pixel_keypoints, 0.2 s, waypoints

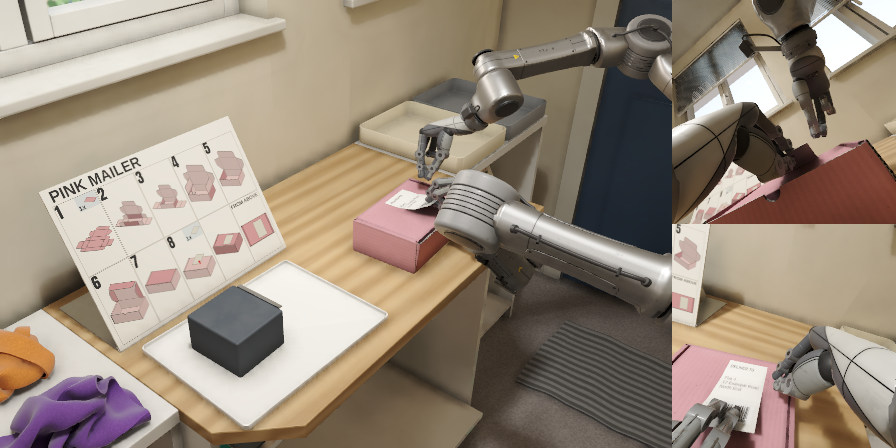R 200 -114 1469, -24 92 30, -68 -39 63, 0, tips 17 43 135, 26 55 136, 7 56 135, -11 43 71. L 207 -54 1405, -68 7 73, 38 88 27, 0, tips 17 -40 134, 26 -53 135, 7 -53 134, -11 -45 62. Base. Camera 1591, 0 -85 -52

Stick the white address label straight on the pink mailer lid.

R592345488583426495576421495t501511496i499494498m499495497r500500497 L644452500t497494499i499503499m499502499r500500500 B500500500
